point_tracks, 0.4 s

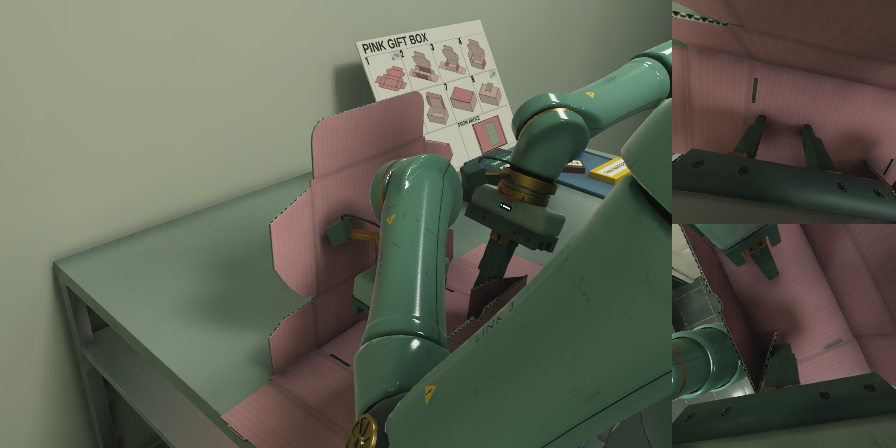R 193 79 774, -31 92 24, -56 -38 74, 0. L 65 149 711, -8 86 51, 71 -31 63, 50. Base. Camera 1290, 1 -89 -45
0: (520.1, 198.0, 0.746)
1: (489.9, 287.9, 0.767)
2: (478.4, 280.8, 0.782)
10: (403.4, 265.9, 0.649)
11: (408.4, 336.1, 0.733)
12: (370.0, 362.3, 0.689)
base: (0.000, 0.000, 0.000)

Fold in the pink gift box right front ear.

0: (515.6, 195.4, 0.759)
1: (486.6, 284.1, 0.779)
2: (475.2, 277.4, 0.794)
10: (404.4, 272.8, 0.652)
11: (410.4, 342.4, 0.735)
12: (371.7, 368.9, 0.691)
